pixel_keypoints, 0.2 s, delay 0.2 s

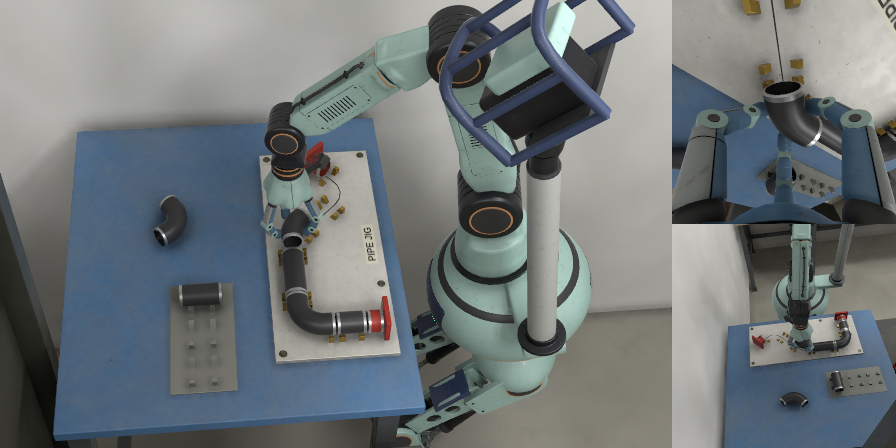R -92 1 1994, -2 67 75, 23 73 -64, 43, tips 0 -27 145, 30 17 147, -23 14 146. Camera 2453, 4 -65 -76

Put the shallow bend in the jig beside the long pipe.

R451449510450498507454525513t501505498i478490491m513501496
